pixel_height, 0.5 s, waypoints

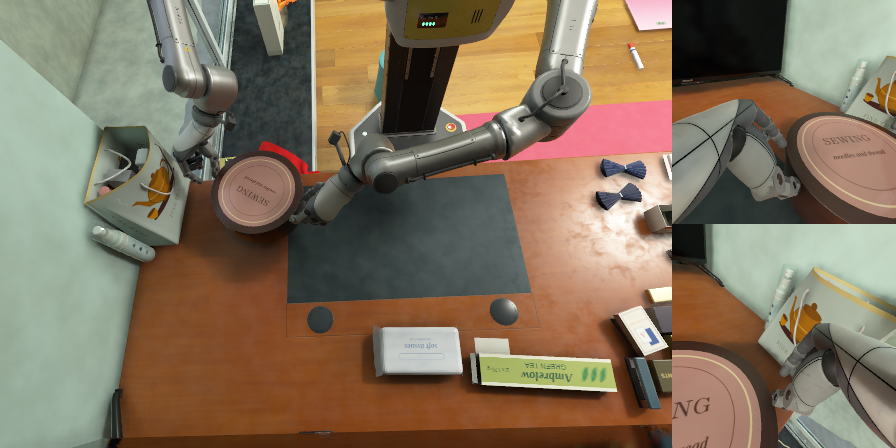R -381 761 432, 4 96 -28, -89 -9 -44, 12, tips 15 31 135, 16 71 135, 7 47 81, -10 44 71. L -142 768 340, -64 75 19, 38 10 92, 31, tips 13 -16 134, 16 -79 135, 7 -48 71, -11 -45 64. Camera 856, -6 93 36, 100 7 0

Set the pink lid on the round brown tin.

R208177089499500496517t497483501i501501500m500500498r500500499 L296206090500498498489t501497500i500497501m500500505r500501505
